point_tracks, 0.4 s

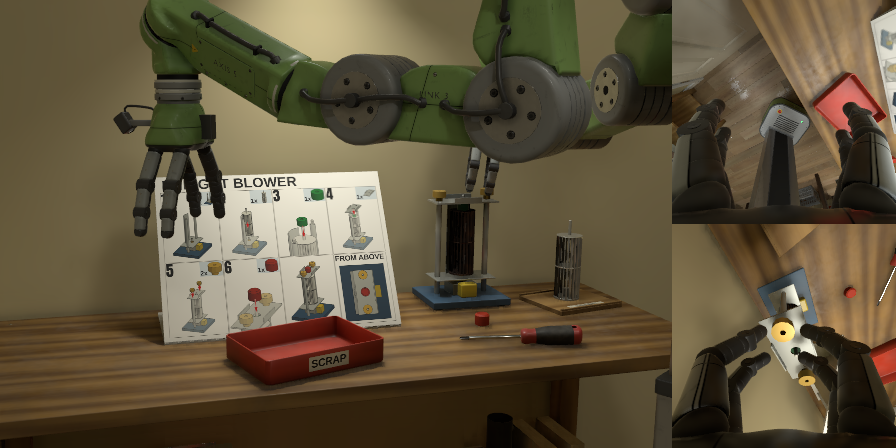R 283 -78 1644, -15 97 20, -12 18 -98, 36, tips 18 -26 147, 18 26 147, -18 25 146, -18 -25 146. L -201 -9 1089, 0 98 18, 30 -17 94, 126, tips 18 74 147, 18 -74 147, -18 -74 147, -18 74 147. Base. Camera 1298, 0 -98 -18
0: (489.2, 123.5, 1.620)
1: (477.4, 181.8, 1.671)
2: (478.7, 185.6, 1.617)
3: (0.018, -0.026, 0.147)
4: (0.018, 0.026, 0.147)
5: (-0.018, 0.025, 0.146)
6: (-0.018, -0.025, 0.146)
10: (178.3, 124.2, 1.068)
11: (206.0, 207.7, 1.158)
12: (153.4, 225.8, 1.021)
13: (0.018, 0.074, 0.147)
14: (0.018, -0.074, 0.147)
15: (-0.018, -0.074, 0.147)
16: (-0.018, 0.074, 0.147)
base: (0.000, 0.000, 0.000)

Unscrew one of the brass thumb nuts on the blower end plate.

0: (488.9, 123.3, 1.621)
1: (492.3, 181.8, 1.670)
2: (469.8, 183.4, 1.644)
3: (0.018, -0.027, 0.147)
6: (-0.018, -0.025, 0.147)
10: (178.2, 124.3, 1.068)
11: (205.9, 207.7, 1.158)
12: (153.2, 225.9, 1.021)
